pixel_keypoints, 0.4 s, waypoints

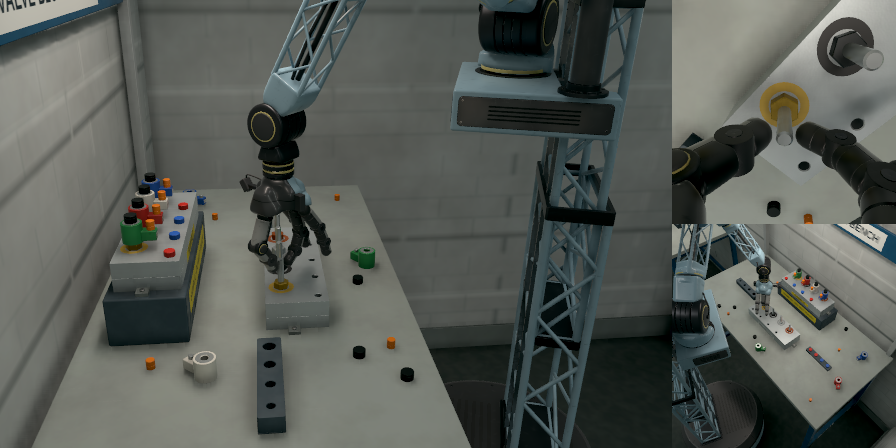R -110 70 1261, -1 92 39, 67 -28 68, 18, tips 0 -22 175, 30 99 174, 0 20 178, -30 99 174. Base. Camera 684, 1 -92 -39

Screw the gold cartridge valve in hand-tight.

R445487513434578501456562518t500486500i500525484m500513500r500525484 B500500500
